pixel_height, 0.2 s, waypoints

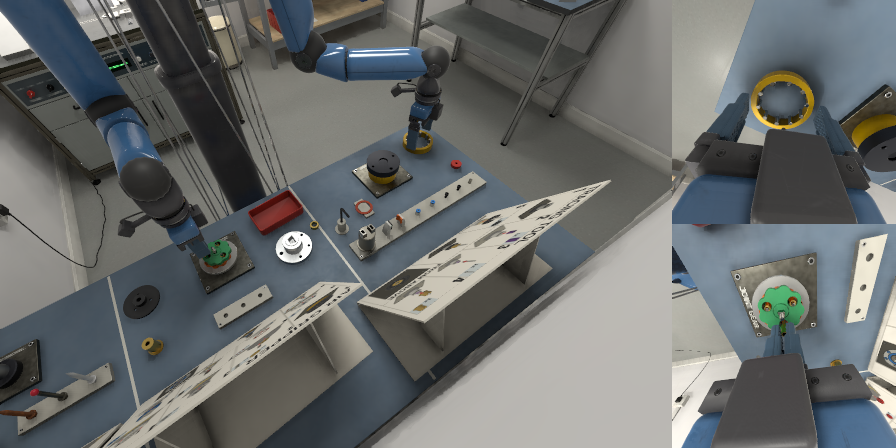R -339 598 356, 2 100 -4, 55 -4 -84, 8. L 221 642 766, 0 100 0, -56 0 -83, 94. Base. Camera 680, -4 82 57, 100 5 0

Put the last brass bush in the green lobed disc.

R201249079500500500492 L418134038 B500500500
